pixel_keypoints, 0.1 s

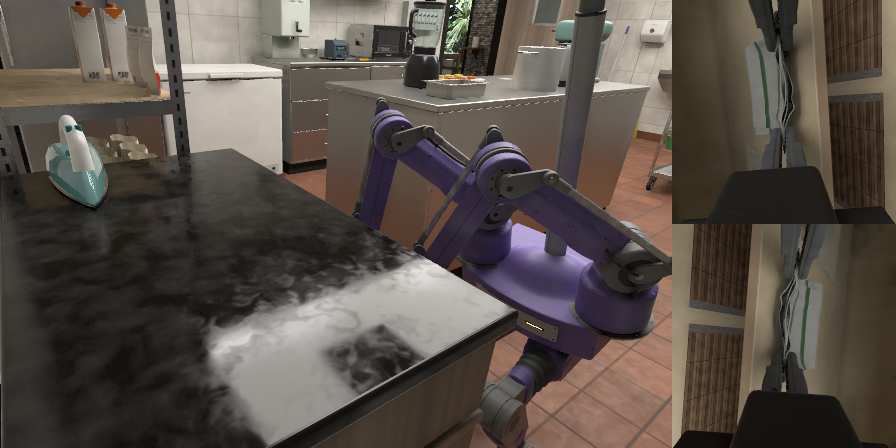R -137 254 1082, -52 76 -40, -42 -63 -65, 4. L -76 289 1001, -79 61 -9, 42 64 65, 4. Camera 1140, 4 -91 -42

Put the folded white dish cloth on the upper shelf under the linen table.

R471590499448650500443644499 L506633499470686502463677497
